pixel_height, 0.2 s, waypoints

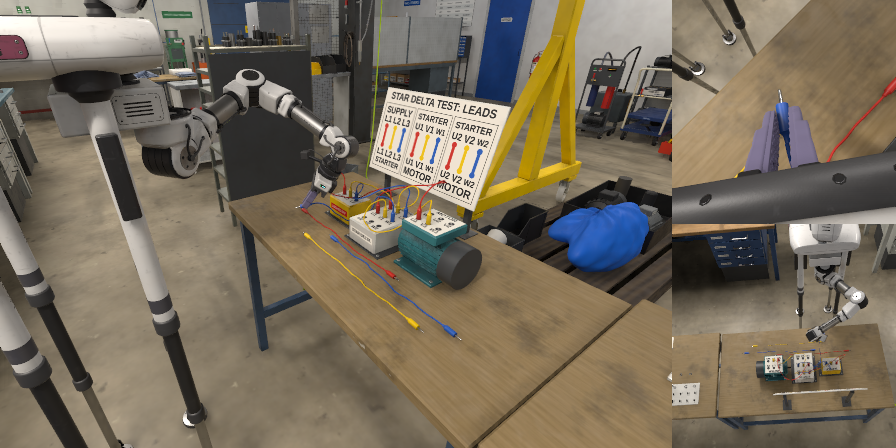R -98 483 1049, -55 83 11, 3 -10 99, 11. Base. Camera 610, 0 47 88, 100 1 0

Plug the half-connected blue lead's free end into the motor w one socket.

R320197159506492480489 B500500500
